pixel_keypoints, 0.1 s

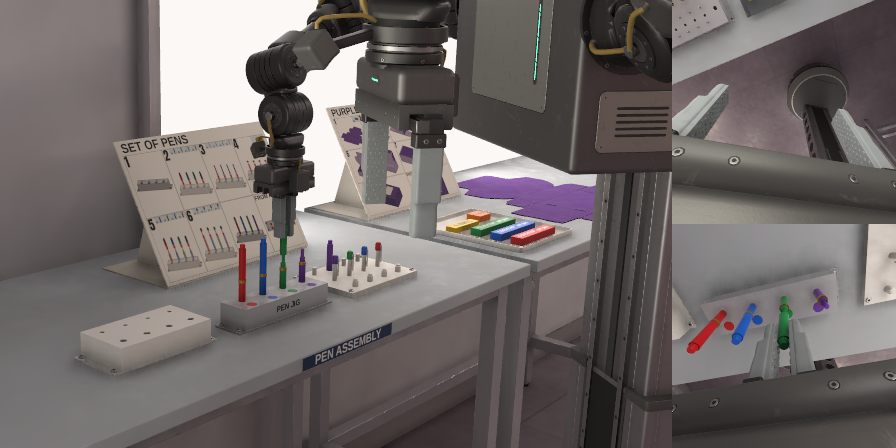R -93 11 1791, -3 97 25, 63 -17 75, 11. L 52 -16 858, -3 97 25, -29 -25 93, 110. Base. Camera 1465, 3 -97 -25

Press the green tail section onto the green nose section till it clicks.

R448417502443517504451513499 L566259500 B500500500
